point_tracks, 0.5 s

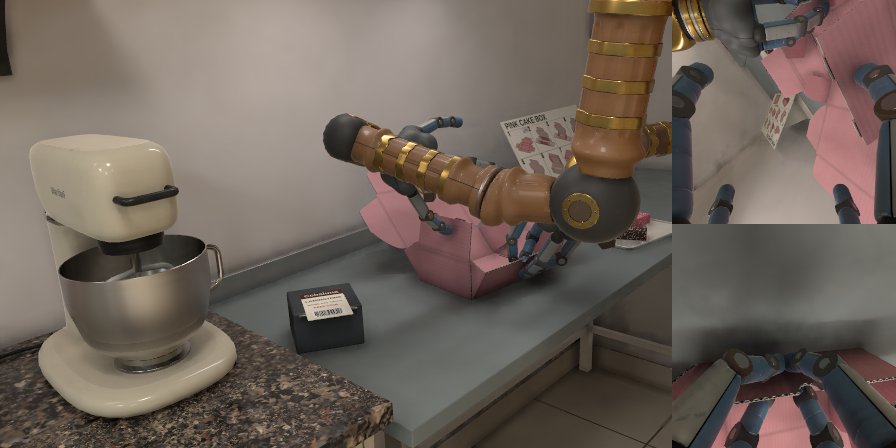R 387 90 1228, -33 82 46, -93 -37 -2, 2, tips 0 -9 177, 10 0 179, -1 12 177, -12 1 177. L 229 -98 1205, 75 17 64, -12 98 -13, 195, tips 0 109 178, 110 0 179, 0 -110 179, -110 0 179. Base. Camera 1351, -8 -96 -27
0: (553.8, 218.6, 1.173)
1: (529.4, 269.1, 1.228)
2: (519.4, 265.2, 1.227)
3: (0.000, -0.009, 0.177)
4: (0.010, 0.000, 0.179)
5: (-0.001, 0.012, 0.177)
6: (-0.012, 0.001, 0.177)
10: (409.3, 159.9, 1.128)
11: (444.2, 227.2, 1.191)
12: (454.2, 122.6, 1.219)
13: (0.000, 0.109, 0.178)
14: (0.110, 0.000, 0.179)
15: (0.000, -0.110, 0.179)
16: (-0.110, 0.000, 0.179)
base: (0.000, 0.000, 0.000)

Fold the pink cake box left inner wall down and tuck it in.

0: (553.5, 219.3, 1.173)
1: (528.8, 269.6, 1.229)
2: (519.8, 266.1, 1.228)
3: (0.001, 0.014, 0.160)
4: (-0.020, -0.003, 0.157)
5: (0.010, -0.011, 0.161)
6: (0.012, -0.005, 0.161)
10: (372.5, 179.3, 1.119)
11: (420.4, 245.2, 1.158)
12: (413.0, 143.9, 1.226)
13: (0.000, 0.109, 0.179)
